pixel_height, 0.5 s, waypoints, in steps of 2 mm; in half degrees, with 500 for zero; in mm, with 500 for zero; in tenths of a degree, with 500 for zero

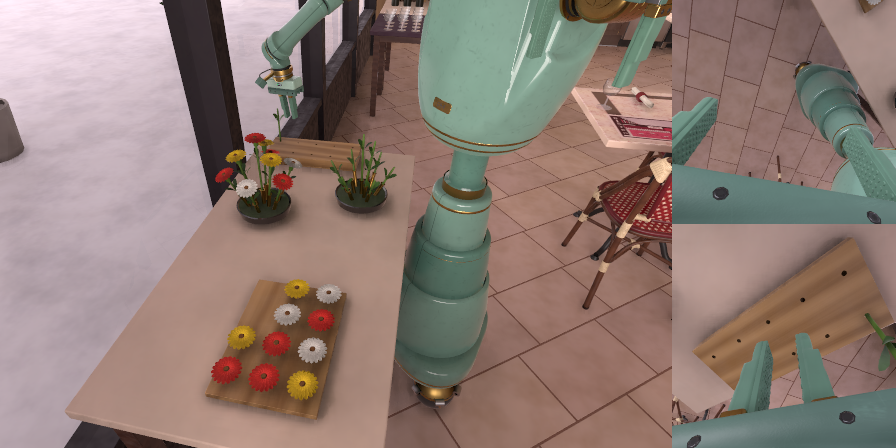R -150 564 1262, 13 99 -3, -83 12 54, 22. L 294 158 507, 0 100 0, -49 0 87, 110. Base. Camera 1551, 0 63 77, 100 0 0

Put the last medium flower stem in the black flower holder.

R276101495503500515500 L576059697
